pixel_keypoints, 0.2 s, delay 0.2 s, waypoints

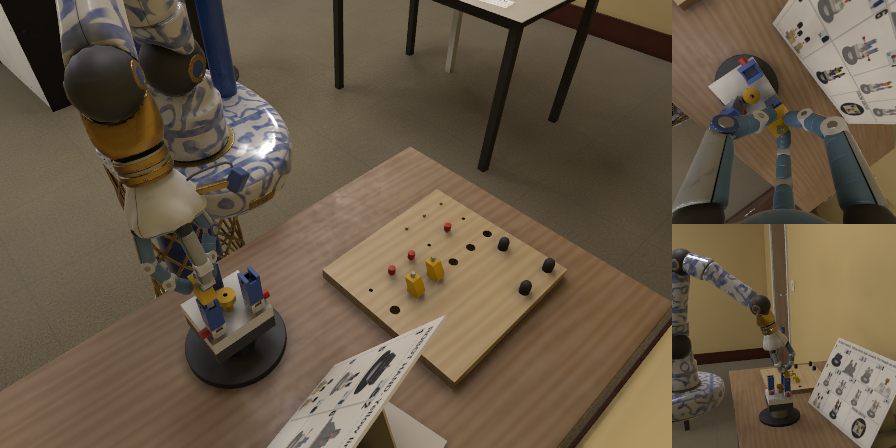R -170 70 631, 23 83 50, -35 56 -75, 14, tips 0 -18 146, 9 4 143, -15 9 146. Base. Camera 704, -2 -71 -71

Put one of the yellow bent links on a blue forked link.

R326464507369578498360594515t500499500i499500500m501500500 B500500500
